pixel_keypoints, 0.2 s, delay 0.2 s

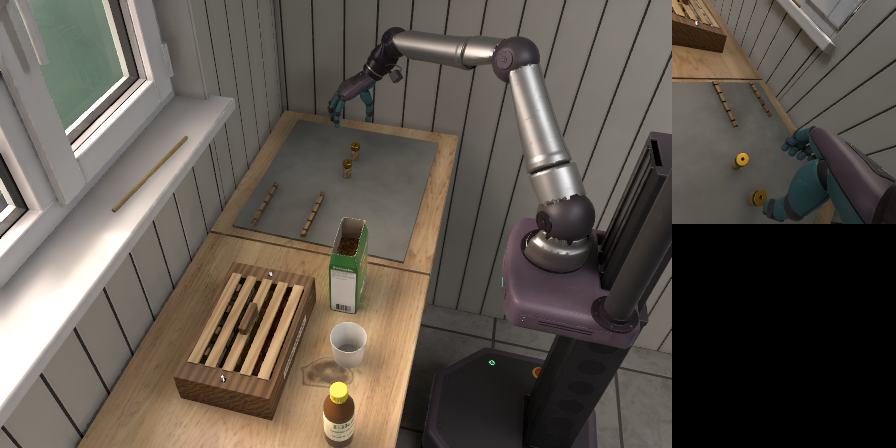R 46 -287 1585, 0 73 69, -97 16 -17, 72, tips 15 3 124, 21 91 126, 4 90 125, -13 91 121, -27 91 108. Base. Camera 1052, -1 -72 -69

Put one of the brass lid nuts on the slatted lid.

R519301537535353536501361535t500500500i500500500m500500500r500500500l500501500 B500500500
